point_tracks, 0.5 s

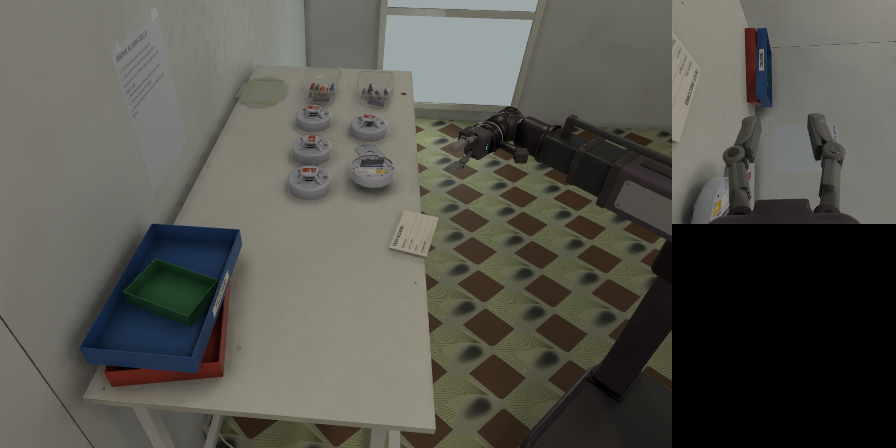R 234 -131 966, -73 45 -52, 1 -75 -66, 38. Camera 682, 0 -76 -66
0: (487.0, 135.9, 1.028)
1: (450.3, 169.1, 0.985)
2: (455.1, 144.7, 0.947)

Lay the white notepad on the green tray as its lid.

0: (481.5, 159.2, 1.067)
1: (445.9, 192.1, 1.024)
2: (450.4, 169.4, 0.986)
